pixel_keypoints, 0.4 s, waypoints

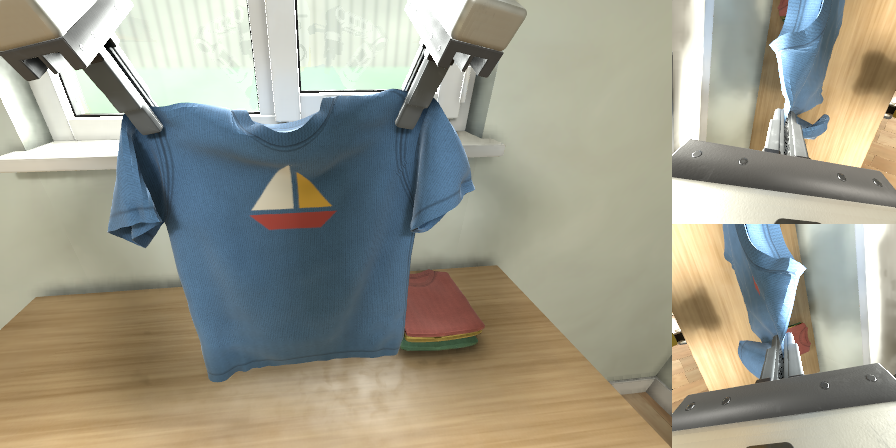R 76 -119 330, -25 60 76, -10 -80 59, 3. L -186 -106 306, 17 57 80, 9 80 -59, 3. Base. Head -6 29. Camera 1362, 0 -88 -48

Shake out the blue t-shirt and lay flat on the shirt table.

R635138499573346495567323503 L196127499308352495315327503 B499500500
